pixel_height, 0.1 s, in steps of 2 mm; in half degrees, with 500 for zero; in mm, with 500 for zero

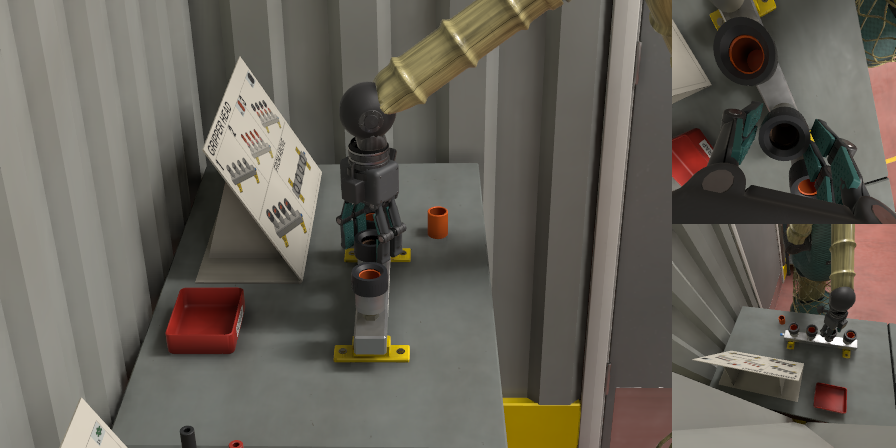R 16 921 1550, 0 100 0, 72 0 -69, 64. Camera 1918, -2 50 87, 100 4 0

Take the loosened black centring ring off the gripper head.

R371241498500507500460
